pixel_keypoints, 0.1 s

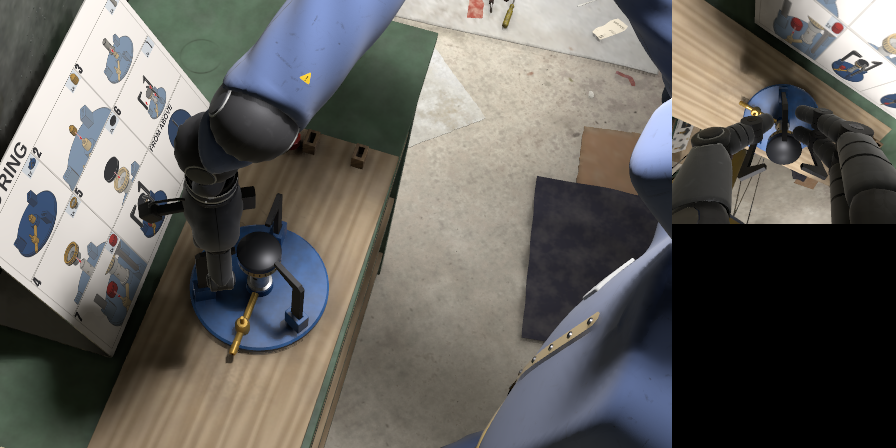R -154 36 1427, -7 45 89, -18 -89 43, 26, tips 0 -25 176, 15 24 178, -15 23 178. Camera 1428, 6 -48 -88

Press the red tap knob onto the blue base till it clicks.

R377477500382567499377515501t500500500i500501500m500501500
